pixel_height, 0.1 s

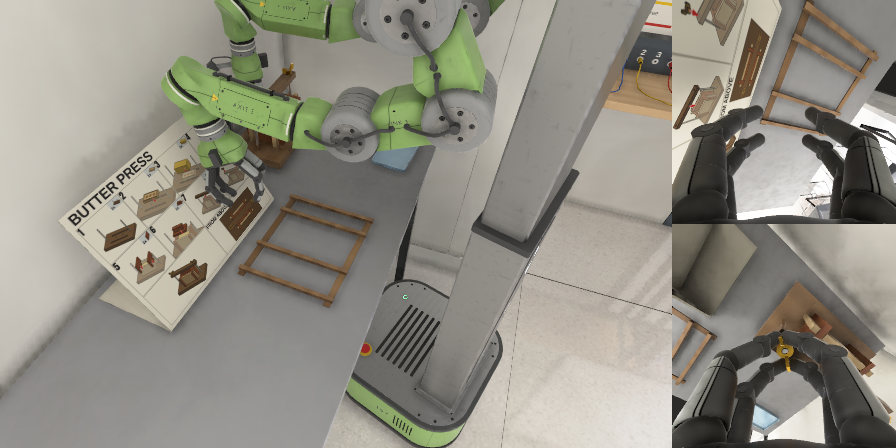R -214 648 1010, 0 100 1, -34 0 94, 0, tips 18 -9 145, 18 4 145, -18 12 145, -18 -2 145. L -194 659 694, 26 96 -10, 97 -26 -2, 46, tips 18 30 146, 18 -31 147, -18 -31 146, -18 31 146. Base. Camera 819, 0 74 68, 100 0 0

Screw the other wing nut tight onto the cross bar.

R252105171500550500500t500530481i500461467m500460472r500539468 L243192160500500500501t500500500i500499499m500500500r500500500 B500500500
